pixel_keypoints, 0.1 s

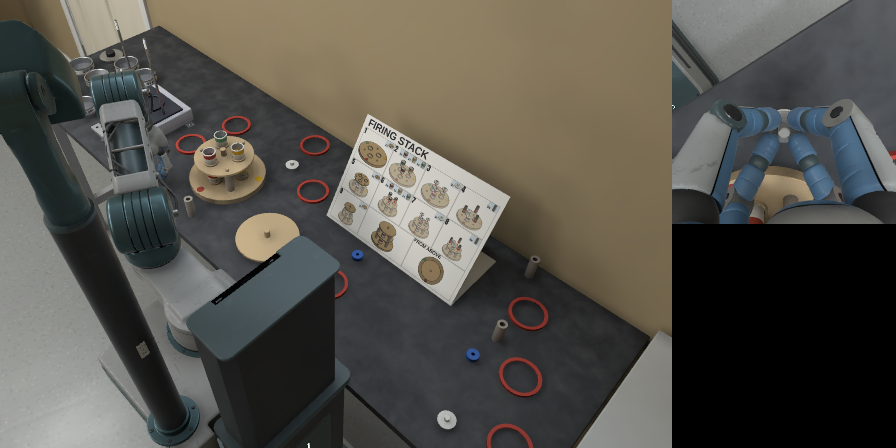R -509 -146 1615, 0 67 74, 50 -64 58, 18, tips 0 -17 158, 18 0 158, 0 20 158, -20 0 158. Base. Camera 1907, 0 -67 -74

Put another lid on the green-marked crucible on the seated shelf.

R319351486326406490332399485t500513494i482500490m500481490r518500491 B500500500
